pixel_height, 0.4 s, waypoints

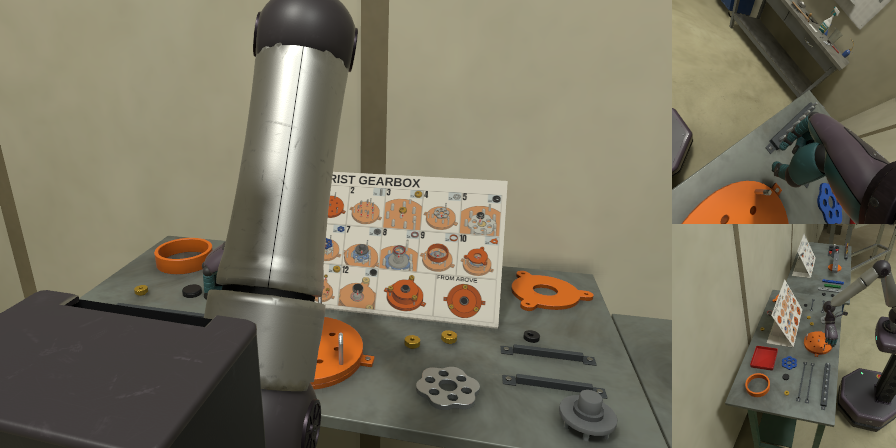R -184 454 778, 0 100 0, -99 0 -10, 10, tips 15 29 125, 15 64 126, 6 44 74, -10 40 66, -22 39 60. Base. Camera 586, -1 36 93, 100 1 0

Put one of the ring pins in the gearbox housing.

R187324086500465500499t501500500i500500500m500500500r500500500l501500501
